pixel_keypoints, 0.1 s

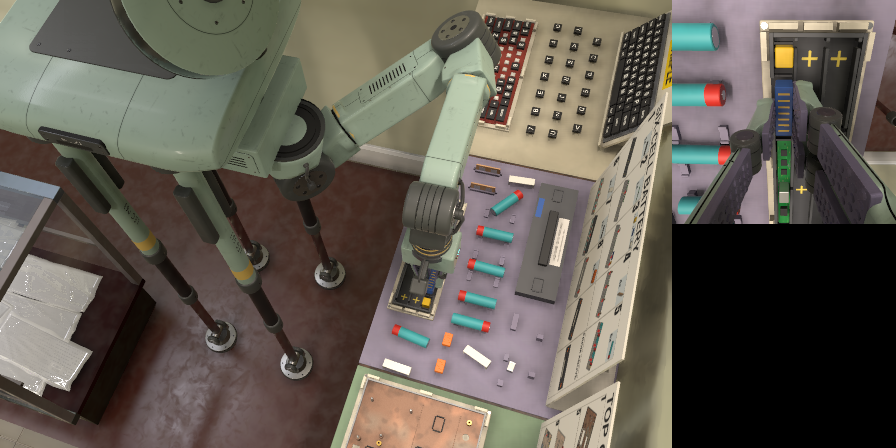R 165 92 1213, 13 47 88, -94 -23 26, 12. Camera 1991, -12 -47 -87

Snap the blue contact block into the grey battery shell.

R594535504602583504586577503
